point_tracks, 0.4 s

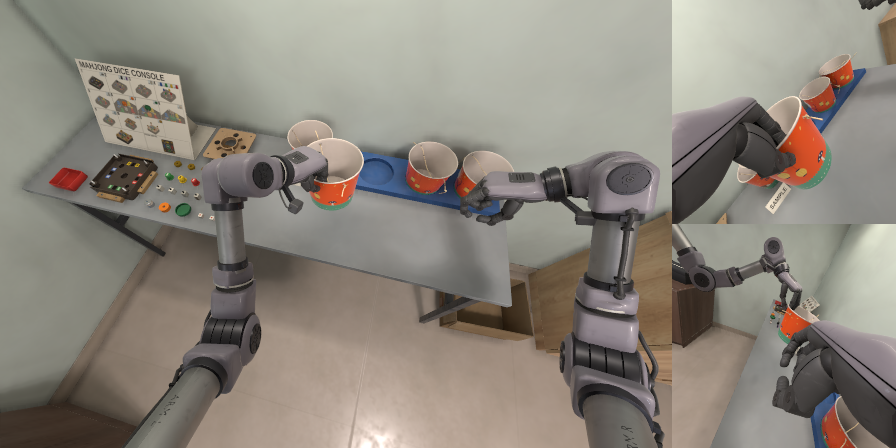R 301 -14 563, -31 57 76, -88 -48 0, 5, tips 16 32 108, 22 61 110, 5 43 74, -11 40 66, -27 37 59. L -41 -98 622, 15 29 95, -62 77 -13, 0, tips 16 -36 124, 21 -50 125, 5 -51 124, -11 -47 122, -29 -51 110. Base. Head 0 62. Camera 1596, 0 -47 -88
0: (516.7, 179.1, 0.471)
1: (475.2, 219.4, 0.563)
2: (465.5, 214.1, 0.563)
3: (0.016, 0.032, 0.108)
4: (0.022, 0.061, 0.110)
5: (0.005, 0.043, 0.074)
6: (-0.011, 0.040, 0.066)
7: (-0.027, 0.037, 0.059)
10: (305.8, 157.1, 0.509)
11: (315.9, 186.2, 0.621)
12: (321.0, 180.1, 0.624)
13: (0.016, -0.036, 0.124)
14: (0.021, -0.050, 0.125)
15: (0.005, -0.051, 0.124)
16: (-0.011, -0.047, 0.122)
17: (-0.029, -0.051, 0.110)
base: (0.000, 0.000, 0.000)
head: (0.001, 1.083)

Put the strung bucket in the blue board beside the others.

0: (516.8, 179.0, 0.471)
1: (475.2, 219.4, 0.563)
2: (465.4, 214.0, 0.563)
5: (0.005, 0.044, 0.074)
6: (-0.012, 0.040, 0.066)
10: (311.5, 140.7, 0.510)
11: (320.8, 170.7, 0.624)
12: (325.1, 164.1, 0.627)
13: (0.015, -0.041, 0.122)
14: (0.021, -0.046, 0.124)
17: (-0.030, -0.050, 0.109)
